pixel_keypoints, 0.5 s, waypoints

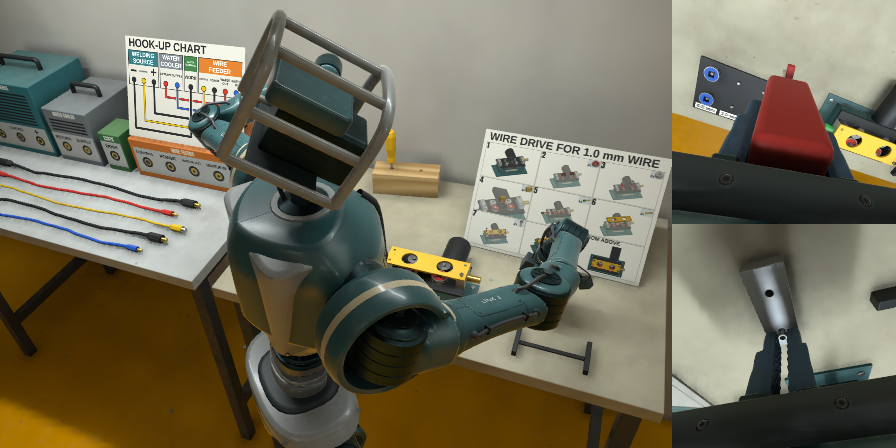R 431 162 1353, -23 66 72, -40 61 -68, 8. L -1 -168 1396, 8 77 63, 96 10 -25, 42. Base. Camera 1045, -8 -77 -63

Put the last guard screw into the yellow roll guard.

R707525473682571473681581477 L494326499508394501489392498 B500500500
